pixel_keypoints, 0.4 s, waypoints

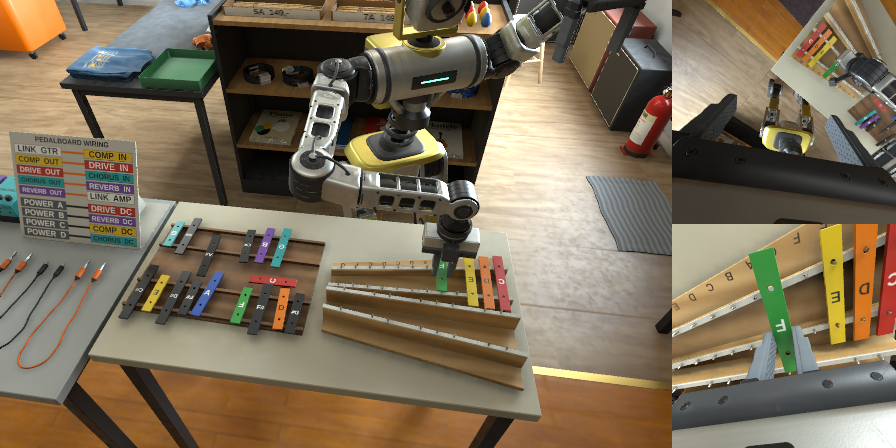R 239 103 975, 0 71 70, 99 11 -12, 21. L 438 -303 754, 0 71 70, -94 24 -24, 110. Base. Camera 852, 0 -71 -70

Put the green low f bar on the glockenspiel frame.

R632525511617579508626580511 L781132500719247500779231500 B500500500
